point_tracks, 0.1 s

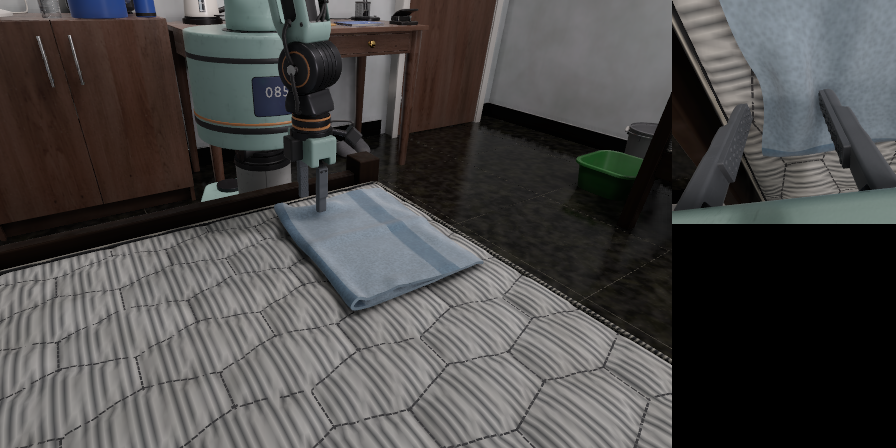R -43 -41 742, -2 87 50, 52 44 -74, 56. Camera 914, 2 -87 -50
0: (310.4, 135.8, 0.682)
1: (301.6, 192.3, 0.770)
2: (321.5, 208.9, 0.714)

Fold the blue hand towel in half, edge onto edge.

0: (314.5, 118.0, 0.671)
1: (305.0, 177.3, 0.759)
2: (325.7, 193.1, 0.703)
